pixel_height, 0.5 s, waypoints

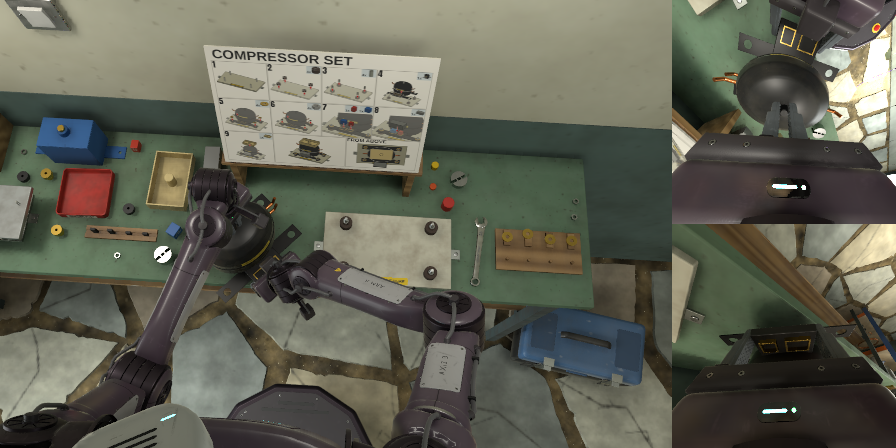R -146 1305 325, -28 91 31, -73 1 -68, 84. L -216 1183 397, 0 100 -1, -54 -1 -84, 11. Base. Camera 1339, 0 95 32, 100 0 0

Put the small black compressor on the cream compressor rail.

R260280034499532501490 L233223164501530500489 B500500500
